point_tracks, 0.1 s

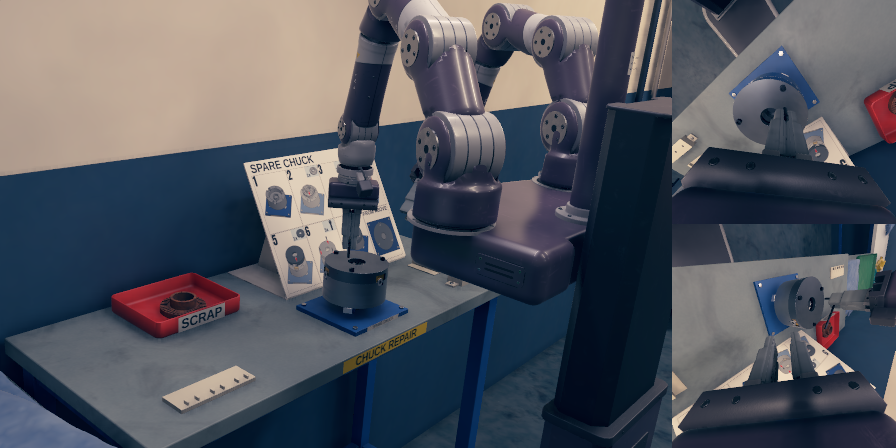R 161 -25 1549, -52 80 -30, -43 -55 -72, 21. L 26 35 1404, -7 95 30, -100 -7 -2, 4. Base. Camera 616, 7 -95 -30
0: (436.0, 168.7, 1.585)
1: (412.6, 217.0, 1.564)
2: (405.9, 206.3, 1.534)
10: (353.1, 181.4, 1.368)
11: (342.2, 240.2, 1.403)
12: (354.6, 241.0, 1.404)
base: (0.000, 0.000, 0.000)

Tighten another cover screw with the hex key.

0: (436.0, 168.7, 1.585)
1: (412.7, 216.9, 1.564)
2: (405.9, 206.3, 1.534)
10: (350.2, 178.7, 1.377)
11: (340.8, 237.8, 1.409)
12: (350.5, 237.4, 1.416)
